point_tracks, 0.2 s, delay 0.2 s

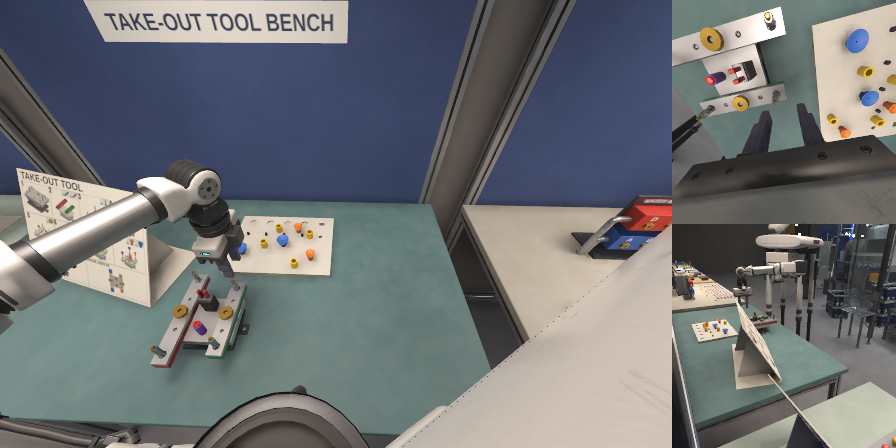R -237 92 576, -1 72 70, 3 -70 72, 36. Base. Camera 628, 0 -72 -70
0: (213.6, 225.9, 0.493)
1: (226.8, 273.5, 0.556)
2: (234.8, 253.6, 0.596)
base: (0.000, 0.000, 0.000)

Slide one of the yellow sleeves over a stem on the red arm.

0: (260.9, 219.6, 0.564)
1: (267.9, 262.3, 0.628)
2: (272.6, 245.2, 0.668)
